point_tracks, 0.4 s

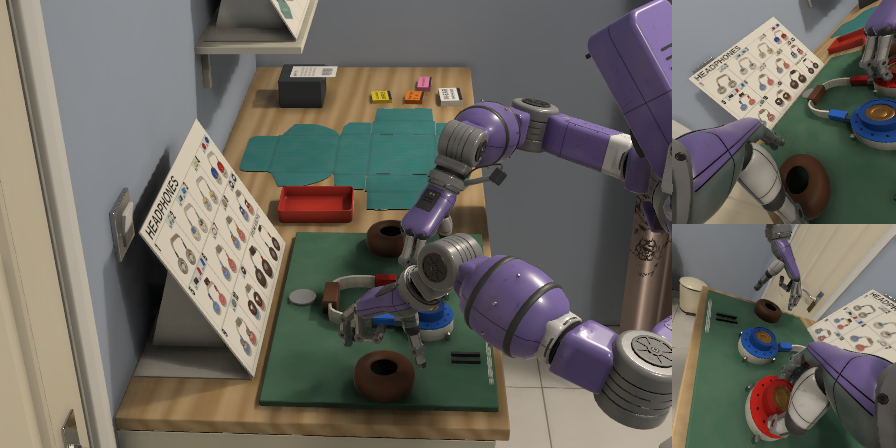R 160 74 1776, 3 88 47, -71 35 -61, 47, tips 15 14 124, 24 76 125, 7 77 125, -11 43 55. L 73 187 1533, 0 87 50, 85 26 -45, 96, tips 15 12 123, 23 -104 125, 7 -106 125, -10 -41 66. Base. Camera 988, -3 -87 -48
0: (428.1, 204.3, 1.720)
1: (439.5, 258.6, 1.797)
2: (414.5, 273.0, 1.756)
3: (0.015, 0.014, 0.124)
4: (0.024, 0.076, 0.125)
5: (0.007, 0.077, 0.125)
6: (-0.011, 0.043, 0.055)
10: (385.7, 280.1, 1.474)
11: (418.2, 359.4, 1.507)
12: (350.6, 335.3, 1.559)
13: (0.015, 0.012, 0.123)
14: (0.023, -0.104, 0.125)
15: (0.007, -0.106, 0.125)
16: (-0.010, -0.041, 0.066)
base: (0.000, 0.000, 0.000)

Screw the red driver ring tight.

0: (428.3, 204.7, 1.721)
1: (439.7, 261.9, 1.789)
2: (414.6, 269.9, 1.767)
3: (0.016, 0.031, 0.122)
4: (0.023, 0.066, 0.124)
5: (0.006, 0.068, 0.123)
10: (385.8, 279.8, 1.474)
11: (418.3, 359.2, 1.507)
12: (350.7, 335.1, 1.560)
13: (0.015, 0.013, 0.124)
14: (0.023, -0.106, 0.125)
